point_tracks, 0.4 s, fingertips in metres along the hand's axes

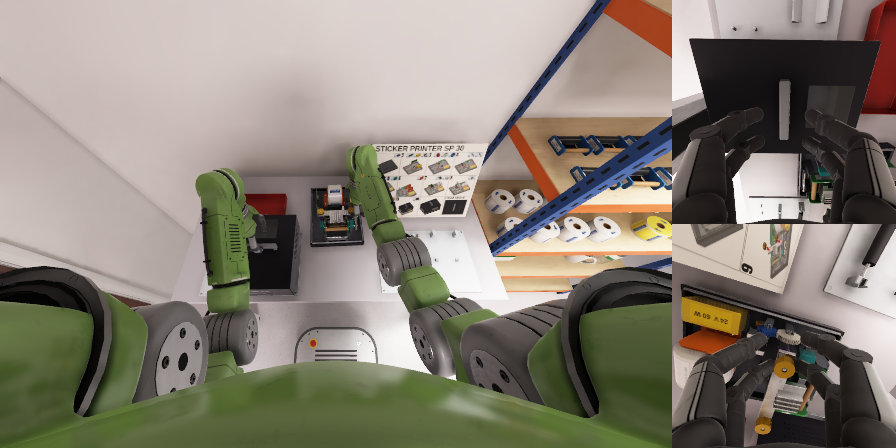R 75 -57 856, 0 50 87, 36 81 -46, 37, tips 18 -27 147, 18 27 147, -18 17 148, -18 -17 148. L -253 47 710, 0 50 87, 0 -87 50, 46, tips 18 31 147, 18 -31 146, -18 -31 147, -18 31 146. Base. Head 0 60. Camera 821, 0 -50 -87
0: (357.1, 188.3, 0.752)
1: (351.6, 202.3, 0.869)
2: (357.5, 214.1, 0.842)
3 thumb: (0.018, -0.027, 0.147)
4 index: (0.018, 0.027, 0.147)
5 middle: (-0.018, 0.017, 0.148)
6 ring: (-0.018, -0.017, 0.148)
10: (241.4, 218.2, 0.606)
11: (256.9, 228.7, 0.727)
12: (253.3, 247.3, 0.694)
13 thumb: (0.018, 0.031, 0.147)
14 index: (0.018, -0.031, 0.146)
15 middle: (-0.018, -0.031, 0.147)
16 ring: (-0.018, 0.031, 0.146)
base: (0.000, 0.000, 0.000)
head: (0.002, 1.048)

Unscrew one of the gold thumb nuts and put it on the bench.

0: (357.4, 187.2, 0.747)
1: (351.8, 201.5, 0.865)
2: (357.8, 213.2, 0.838)
3 thumb: (0.018, -0.027, 0.146)
5 middle: (-0.018, -0.008, 0.136)
6 ring: (-0.018, 0.008, 0.137)
10: (241.4, 218.2, 0.606)
11: (257.0, 228.6, 0.727)
12: (253.3, 247.4, 0.694)
14 index: (0.018, -0.032, 0.146)
15 middle: (-0.018, -0.032, 0.146)
